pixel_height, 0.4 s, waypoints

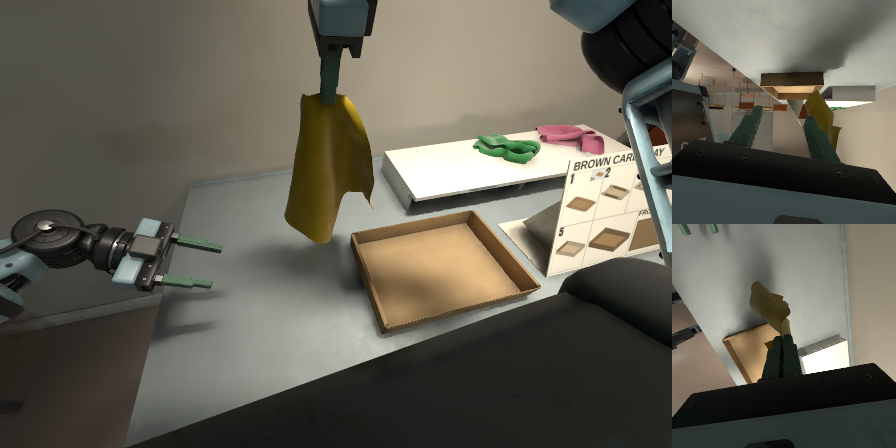R -12 135 377, -10 97 20, -17 -22 96, 2. L -233 382 233, 87 48 8, 1 -18 98, 58. Base. Head -17 49. Camera 569, 0 75 66, 100 0 0

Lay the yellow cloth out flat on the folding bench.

R314106422498469489498 L211259196484468470504 B500500500
